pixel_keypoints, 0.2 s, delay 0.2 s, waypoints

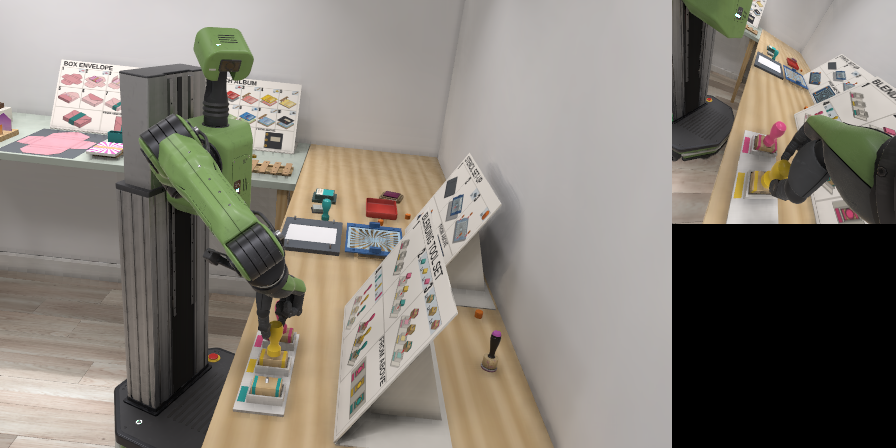R -110 183 1029, -12 91 39, 45 -30 84, 18, tips 17 24 124, 15 69 125, 7 45 70, -11 42 62. Base. Camera 675, 10 -92 -39

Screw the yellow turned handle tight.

R443562500434655505443644496t481509500i518491500m500500500r500500500 B500500500
